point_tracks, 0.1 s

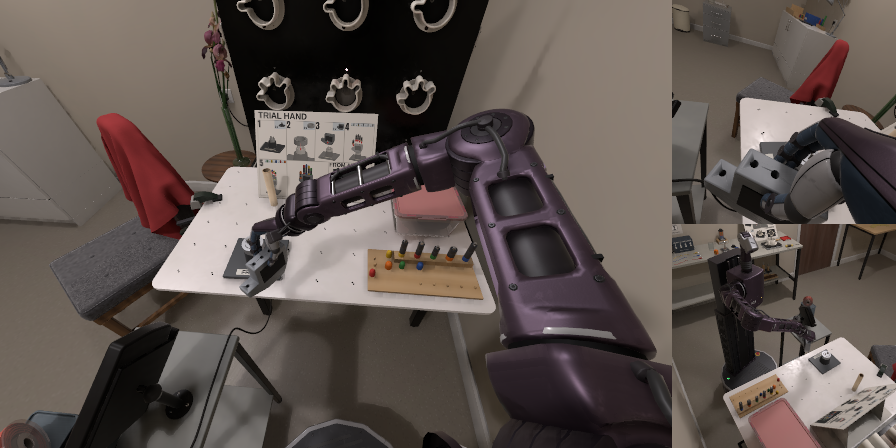R -158 72 554, -21 85 49, -78 -45 44, 25, tips 12 19 104, 20 56 105, 6 57 105, -9 36 47, -18 35 43. Base. Head -14 46. Camera 613, 0 -70 -72
0: (267.3, 207.9, 0.496)
1: (269.9, 261.0, 0.545)
2: (256.4, 250.6, 0.564)
3: (0.012, 0.019, 0.104)
4: (0.020, 0.056, 0.105)
5: (0.006, 0.057, 0.105)
6: (-0.009, 0.036, 0.047)
7: (-0.018, 0.035, 0.043)
base: (0.000, 0.000, 0.000)
head: (-0.239, 0.800)

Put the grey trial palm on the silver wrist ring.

0: (264.1, 200.3, 0.500)
1: (261.7, 251.0, 0.554)
2: (254.8, 242.9, 0.570)
3: (0.014, 0.035, 0.100)
4: (0.019, 0.048, 0.103)
5: (0.005, 0.050, 0.103)
